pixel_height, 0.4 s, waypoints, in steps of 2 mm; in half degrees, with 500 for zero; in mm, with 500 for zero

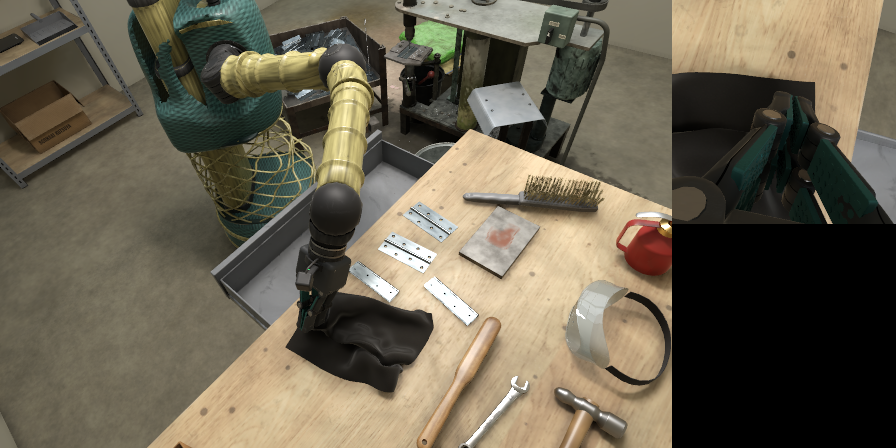R -138 716 361, -31 87 -39, -74 4 67, 2. Camera 1673, -10 77 63, 99 13 0

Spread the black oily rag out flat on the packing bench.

R311317479500500500515
